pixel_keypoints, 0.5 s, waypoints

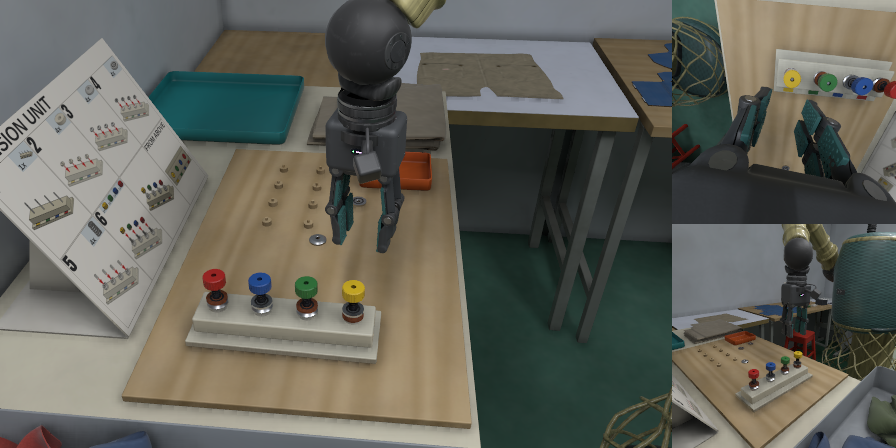R 35 2 776, 1 81 59, -95 -17 26, 42. Base. Camera 1426, 0 -81 -58

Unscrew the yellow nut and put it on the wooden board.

R518429491537567485497544496 B501500500
